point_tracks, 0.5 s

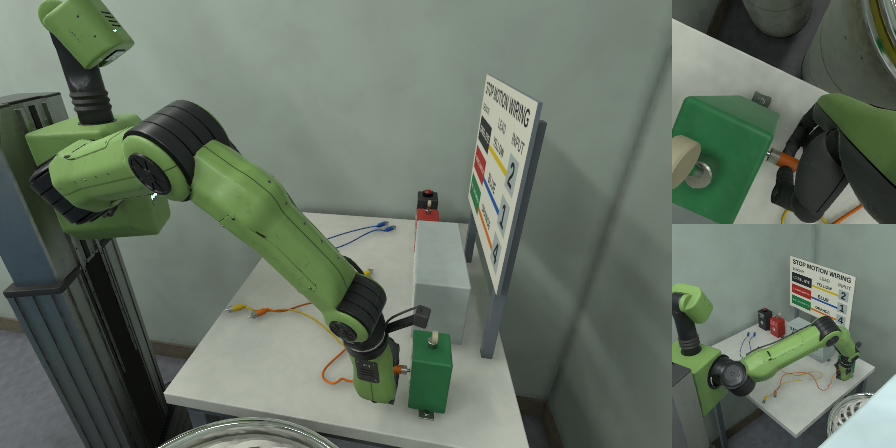R 102 248 632, 39 19 90, -11 98 -15, 2, tips 16 34 106, 19 57 107, 6 45 63, -10 43 55. Base. Camera 1406, -2 -89 -45
0: (374.1, 380.9, 0.524)
1: (394.8, 360.2, 0.634)
2: (393.7, 373.3, 0.630)
3: (0.016, 0.034, 0.106)
4: (0.019, 0.057, 0.107)
5: (0.006, 0.045, 0.063)
6: (-0.010, 0.043, 0.055)
base: (0.000, 0.000, 0.000)

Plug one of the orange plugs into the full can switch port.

0: (377.7, 380.4, 0.520)
1: (397.8, 360.6, 0.630)
2: (396.9, 372.9, 0.627)
3: (0.018, 0.044, 0.101)
4: (0.020, 0.046, 0.101)
6: (-0.010, 0.042, 0.056)
